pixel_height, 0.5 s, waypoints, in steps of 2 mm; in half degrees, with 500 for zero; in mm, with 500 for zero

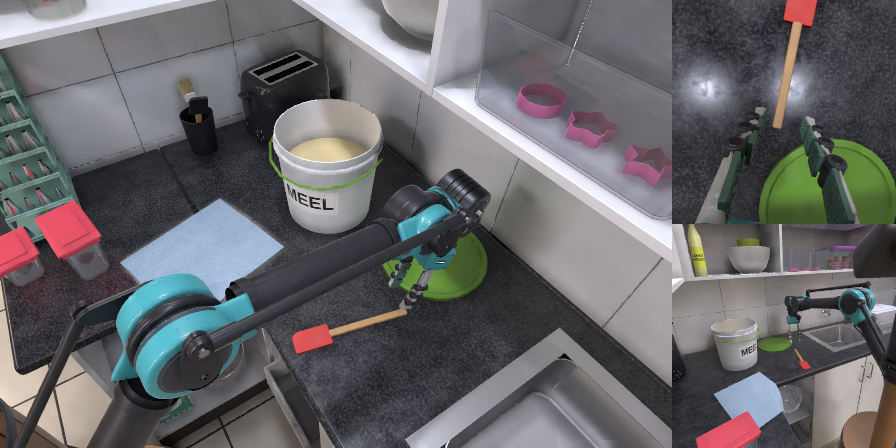R 137 770 526, -29 95 -10, -31 0 95, 44. Camera 1741, 0 73 68, 100 0 0

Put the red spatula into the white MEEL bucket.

R400299469500500500490
